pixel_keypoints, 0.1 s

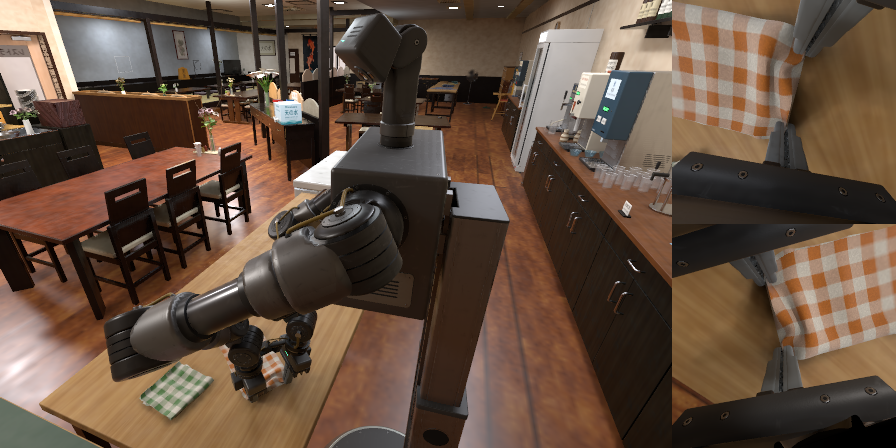R -138 440 958, -24 88 42, -53 -48 70, 2. L -225 466 909, -6 85 53, 53 48 -70, 3. Base. Camera 841, 0 -89 -45

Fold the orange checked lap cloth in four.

R457679494452727498449722492 L411709495418758491414745498 B500500500
